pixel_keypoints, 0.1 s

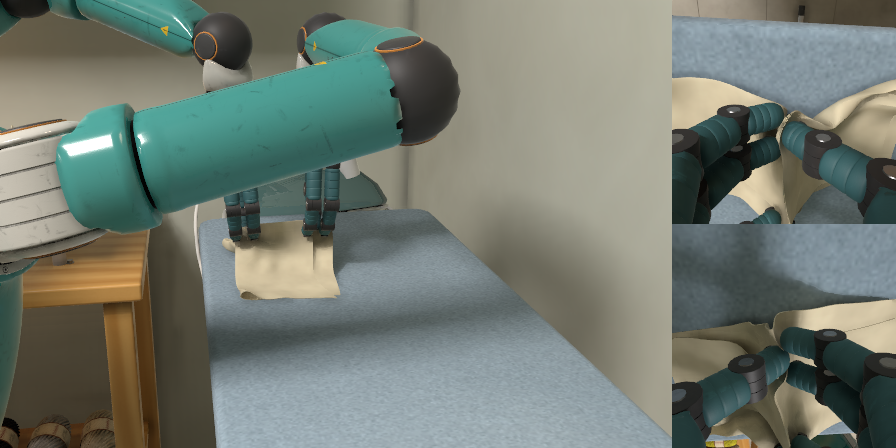R -27 1 1035, -7 96 26, 20 27 -94, 0, tips 0 -5 142, 12 6 144, -12 7 144. L -119 6 1017, 7 95 31, -19 -29 94, 0, tips 0 7 143, 12 -8 144, -12 -8 145. Camera 1245, 0 -95 -30

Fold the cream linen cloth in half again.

R488329515481460515484465515t500508496i500494497m500492497 L402332517t500491495i500507497m500508496
